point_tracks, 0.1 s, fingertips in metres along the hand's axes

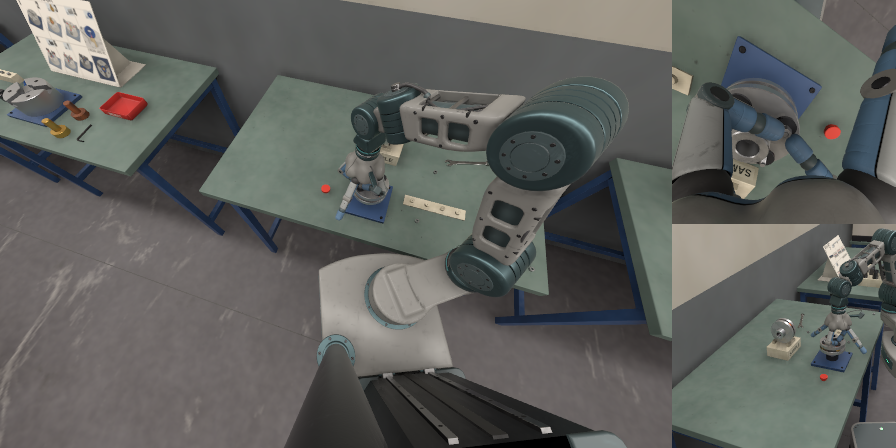R 76 -110 696, 0 42 91, -84 -49 23, 9, tips 0 -13 127, 124 0 138, 0 15 130, -124 0 138. Base. Camera 684, 0 -42 -91
0: (364.2, 162.0, 0.587)
1: (363.7, 189.9, 0.693)
2: (355.6, 185.6, 0.699)
3 thumb: (0.000, -0.013, 0.127)
4 index: (0.124, 0.000, 0.138)
5 middle: (0.000, 0.015, 0.130)
6 ring: (-0.124, 0.000, 0.138)
base: (0.000, 0.000, 0.000)

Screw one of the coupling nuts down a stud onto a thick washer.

0: (364.0, 163.8, 0.592)
1: (362.4, 191.9, 0.697)
2: (356.5, 186.4, 0.705)
5 middle: (0.000, 0.012, 0.127)
